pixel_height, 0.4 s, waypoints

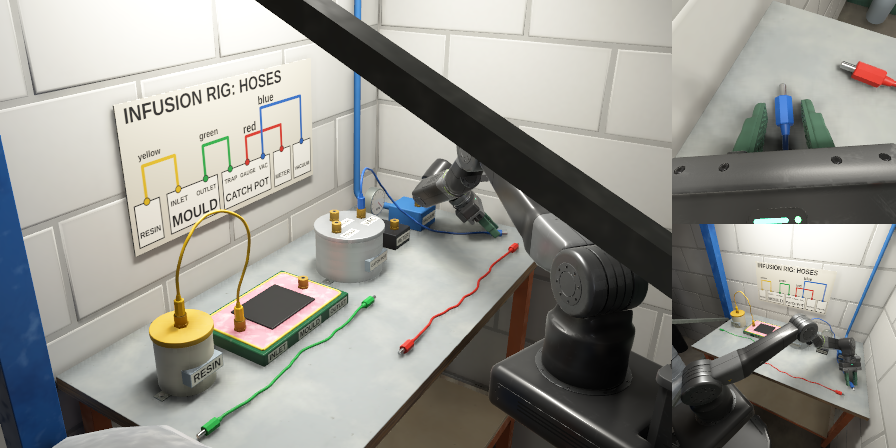R 441 763 1684, 71 70 -7, -10 0 -100, 35. Base. Camera 782, 0 40 92, 100 1 0

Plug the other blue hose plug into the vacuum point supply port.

R493229016500500501465
